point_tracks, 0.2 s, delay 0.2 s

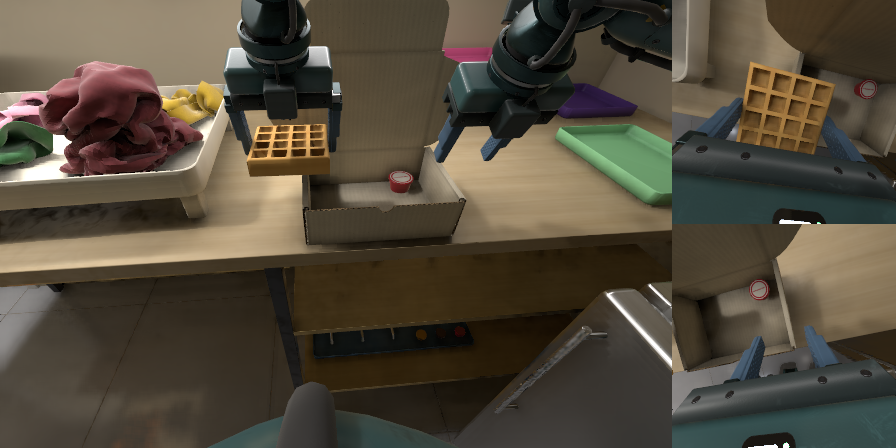R 177 -100 407, -3 41 91, 100 -5 6, 57. L -64 -113 413, -3 51 86, 100 -6 7, 105. Base. Head -4 42. Camera 339, 0 -74 -67
0: (516.4, 74.3, 0.297)
1: (437.2, 151.0, 0.404)
2: (491.6, 149.0, 0.409)
10: (277.5, 56.8, 0.310)
11: (334.0, 140.4, 0.417)
12: (243.8, 143.7, 0.409)
base: (0.000, 0.000, 0.000)
head: (-0.071, 0.732)

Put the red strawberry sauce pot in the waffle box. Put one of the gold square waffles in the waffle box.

0: (591.6, 65.9, 0.243)
1: (475.9, 157.5, 0.351)
2: (543.2, 154.8, 0.355)
10: (333.4, 59.0, 0.333)
11: (371.6, 137.4, 0.441)
12: (291.0, 140.5, 0.433)
